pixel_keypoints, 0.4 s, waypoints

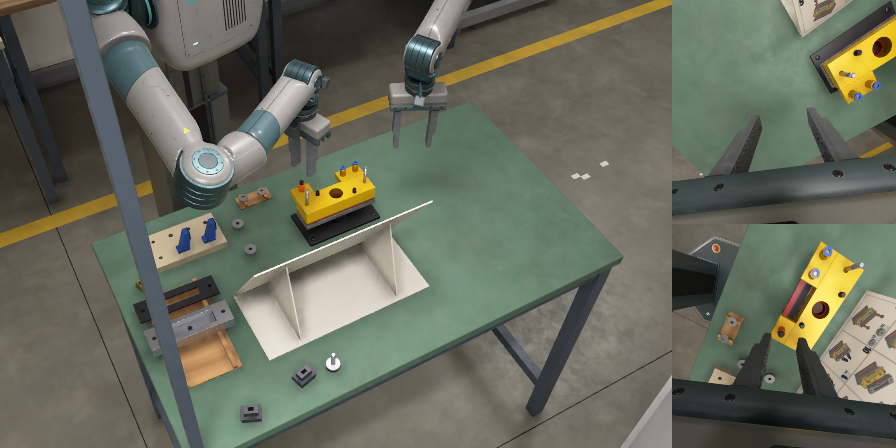R -76 -139 1839, -2 64 77, 76 51 -41, 38. L 185 -201 1892, -2 64 76, -100 3 -5, 68. Base. Camera 1506, 2 -64 -77

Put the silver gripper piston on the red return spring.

R468358492460405492478424492 L587311505565369504600366506 B500499502
